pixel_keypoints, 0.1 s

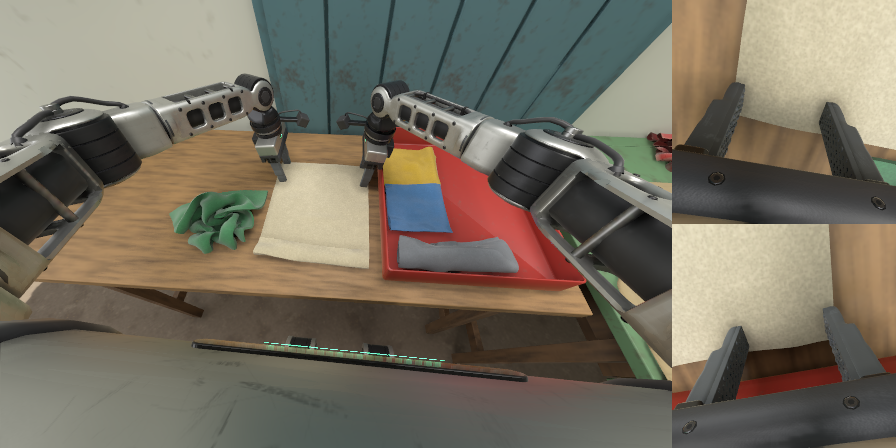R 78 -141 624, -14 52 84, 5 -85 53, 60. L -146 -157 635, 10 53 84, -6 85 -53, 60. Base. Head 5 58. Camera 1270, 0 -53 -85

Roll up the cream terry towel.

R540372508527441507527410507 L434363508445433507450403507 B500500500
